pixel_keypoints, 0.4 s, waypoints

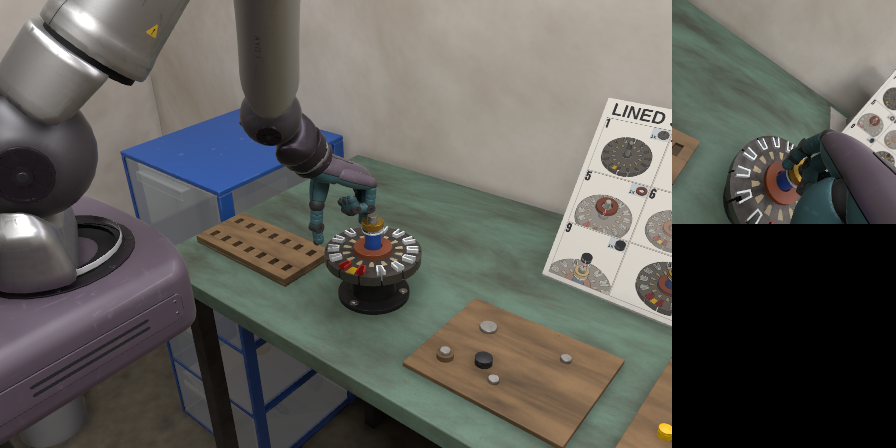R 10 2 937, 5 87 48, 78 -34 52, 50, tips 15 1 125, 17 88 126, 6 44 74, -10 40 66, -21 39 59. Base. Camera 592, -6 -87 -48

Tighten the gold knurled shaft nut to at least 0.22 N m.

R503390500489513498526488501t500500500i498509499m500499499r500500500l500500500 B500500500
